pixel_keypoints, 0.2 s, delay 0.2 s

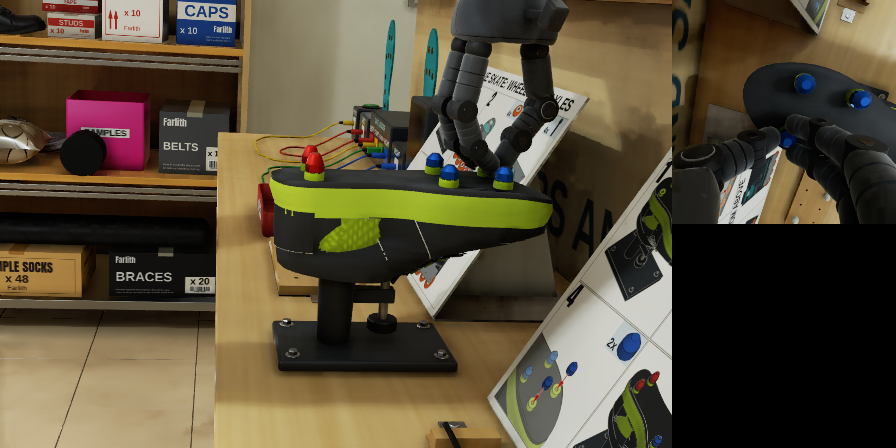R 161 -74 896, -6 96 26, -94 3 -35, 4, tips 0 -15 176, 15 11 178, -15 13 177. Base. Camera 359, 7 -96 -26

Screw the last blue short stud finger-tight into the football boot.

R667214497662393488644389506t500507497i500497499m500496498 B500500500
